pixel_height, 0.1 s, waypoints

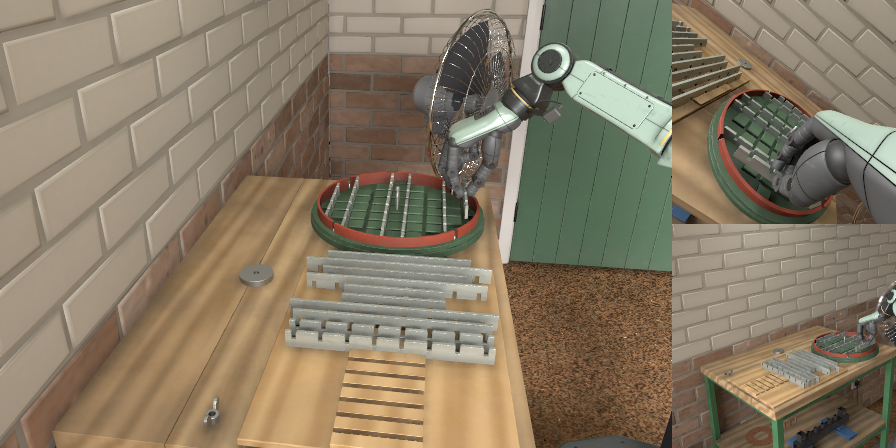R 242 449 1060, -5 100 0, -99 -5 15, 0, tips 20 49 147, 30 67 149, 8 67 149, -14 52 67. Base. Camera 514, 0 44 90, 100 1 0

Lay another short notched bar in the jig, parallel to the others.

R465187064500499499500t502514494i498491497m500493496r500499500 B500500500
